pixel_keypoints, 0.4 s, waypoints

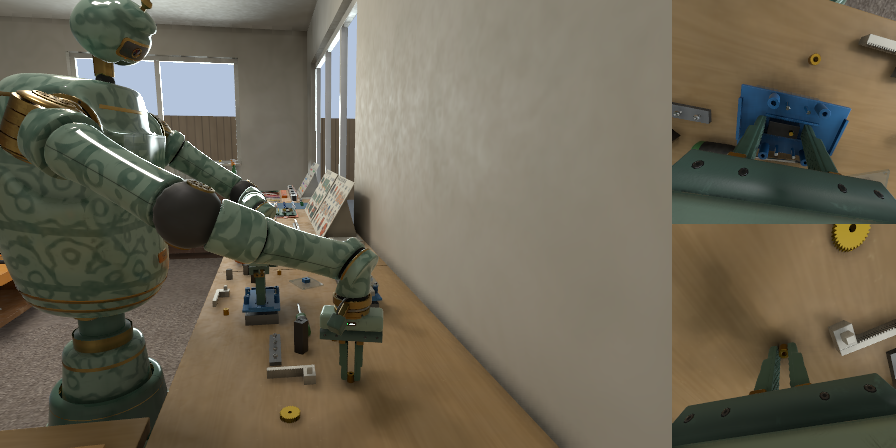R 28 274 755, -1 98 20, -99 -3 10, 13. L -188 180 1026, 0 98 21, -15 -21 97, 50. Base. Camera 1216, 1 -98 -20

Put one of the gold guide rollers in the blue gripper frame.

R514611497519702498508702496 L423525500424587499425602500 B500500500
